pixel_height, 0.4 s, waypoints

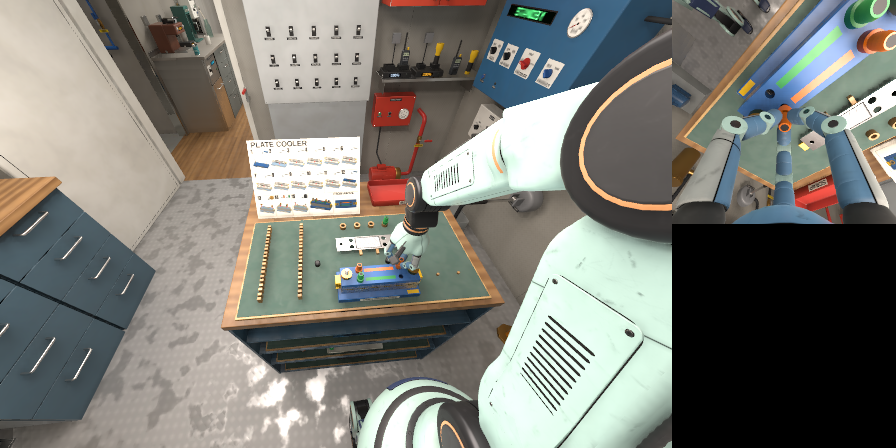R 187 551 344, 0 100 0, -38 0 92, 9, tips 0 -11 147, 11 6 146, -12 7 146. Base. Head -5 49. Camera 680, 0 75 66, 100 0 0

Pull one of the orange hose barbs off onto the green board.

R400253148500502500491t500511494i487493492m516491491 B500500500
